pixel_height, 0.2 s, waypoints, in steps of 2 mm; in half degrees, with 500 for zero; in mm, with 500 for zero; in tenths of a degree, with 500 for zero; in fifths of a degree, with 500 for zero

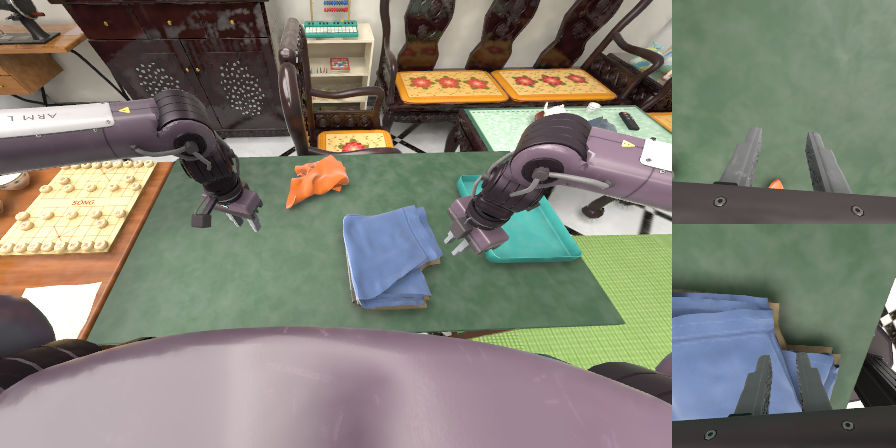R 284 482 244, 0 100 0, 30 0 -95, 22. L -225 482 305, 0 100 0, -96 0 29, 40. Base. Head 2 58. Camera 1416, 0 85 53, 100 0 0

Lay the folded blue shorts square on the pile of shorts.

R449238464502503499491 L247223467 B500500500 E500500
